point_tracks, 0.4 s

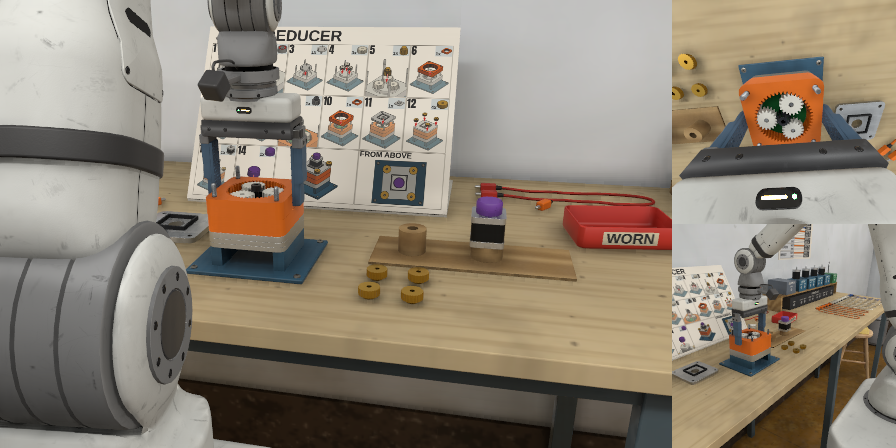R -100 -40 800, 1 94 35, -97 -7 22, 98. Base. Camera 334, -1 -94 -35
0: (249.6, 94.2, 0.758)
1: (300.6, 194.1, 0.787)
2: (210.9, 188.4, 0.813)
base: (0.000, 0.000, 0.000)

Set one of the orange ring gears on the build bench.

0: (248.7, 90.2, 0.756)
1: (297.7, 190.3, 0.786)
2: (211.9, 184.9, 0.811)
